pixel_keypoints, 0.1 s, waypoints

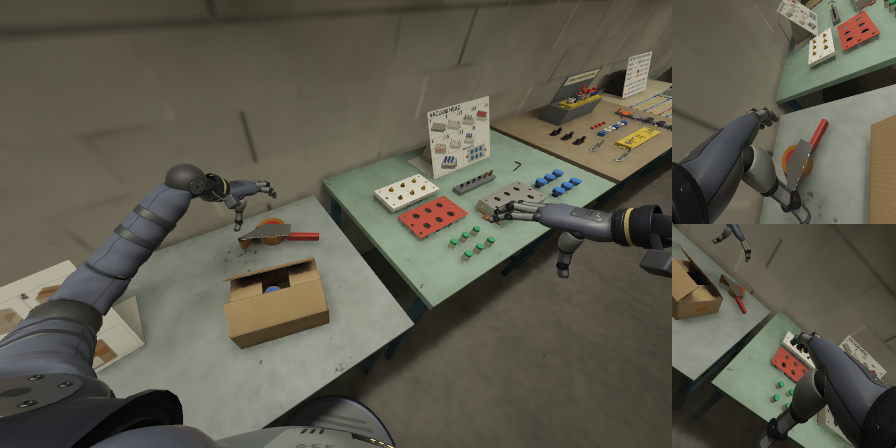R 393 47 480, -10 57 82, -58 -70 42, 96, tips 15 -31 112, 21 124 113, 4 124 113, -12 125 109, -29 120 89. L -235 -34 677, 4 62 79, -53 68 -51, 96, tips 15 27 114, 21 -121 113, 4 -123 114, -12 -125 110, -29 -120 89. Base. Head 9 47. Camera 1512, 0 -68 -73

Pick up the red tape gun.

R729494543703573538656512533t499499501i500500499l500500500 L417441621417501600435464606t500504498i500499499m500498499r500500500l500500500 B500500500 E497500
